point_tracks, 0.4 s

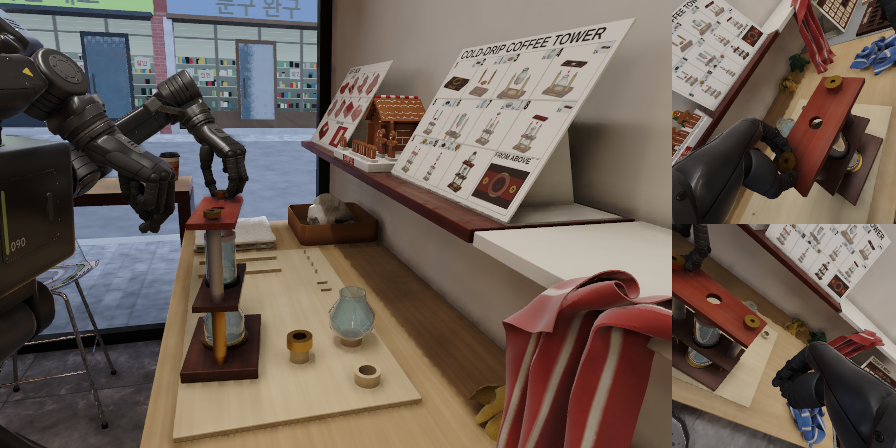R -272 3 660, -2 96 27, 99 -3 16, 0, tips 15 52 119, 24 48 125, 5 39 118, -10 43 56, -22 41 51. L -232 -67 923, -2 96 28, -93 -12 35, 23, tips 16 -26 124, 23 -65 126, 7 -63 125, -10 -40 60, -21 -39 55. Base. Camera 1281, 2 -96 -27
0: (142.5, 142.7, 0.627)
1: (143.2, 225.3, 0.658)
2: (157.5, 224.9, 0.662)
3: (0.015, 0.052, 0.119)
4: (0.024, 0.048, 0.125)
5: (0.005, 0.039, 0.118)
6: (-0.010, 0.043, 0.056)
7: (-0.022, 0.041, 0.051)
10: (219.1, 130.9, 0.890)
11: (213.5, 189.3, 0.931)
12: (231.2, 191.2, 0.915)
13: (0.016, -0.026, 0.124)
14: (0.023, -0.065, 0.126)
15: (0.007, -0.063, 0.125)
16: (-0.010, -0.040, 0.060)
17: (-0.021, -0.039, 0.055)
base: (0.000, 0.000, 0.000)

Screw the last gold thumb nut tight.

0: (142.3, 142.9, 0.627)
1: (143.1, 225.5, 0.658)
2: (157.4, 225.1, 0.662)
3: (0.021, 0.078, 0.101)
4: (0.017, 0.029, 0.115)
5: (0.005, 0.033, 0.114)
7: (-0.021, 0.041, 0.051)
10: (218.4, 131.2, 0.889)
11: (220.4, 189.3, 0.935)
12: (222.2, 192.0, 0.909)
13: (0.016, -0.034, 0.122)
14: (0.022, -0.058, 0.124)
15: (0.006, -0.060, 0.123)
16: (-0.010, -0.041, 0.057)
17: (-0.021, -0.040, 0.052)
